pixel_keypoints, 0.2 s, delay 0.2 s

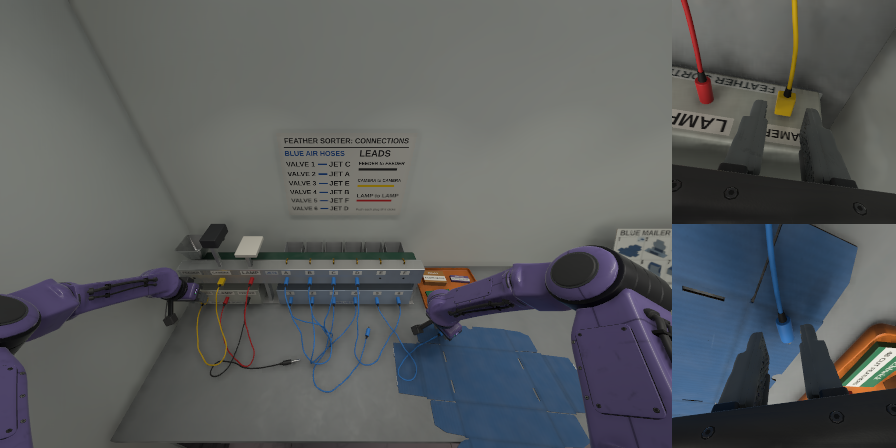R 360 357 754, 33 63 71, -47 -54 70, 30. L -487 264 793, 0 50 87, -100 0 0, 31. Base. Head 0 38. Camera 788, 0 -79 -62

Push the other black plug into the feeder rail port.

R605639500 L341597499355610499370610499 B500500500 E500500
